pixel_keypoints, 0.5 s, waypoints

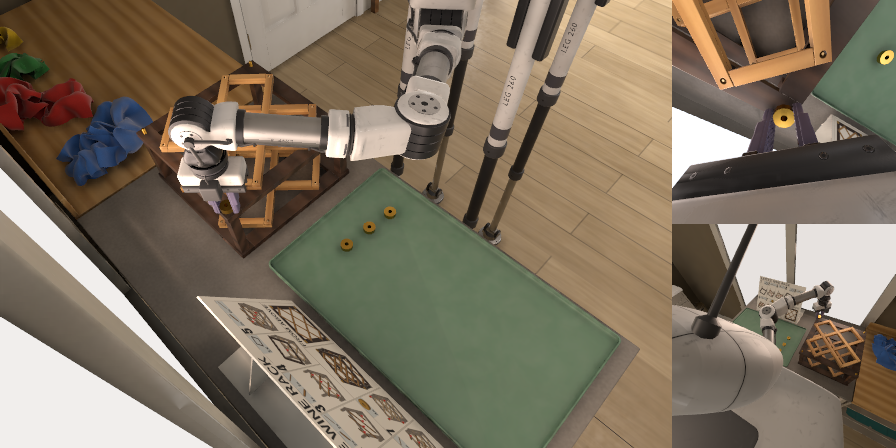R -211 -35 939, 4 54 84, 100 0 -5, 25. Base. Camera 934, -4 -54 -84

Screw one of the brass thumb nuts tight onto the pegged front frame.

R375413500389468504392478496 B500500500
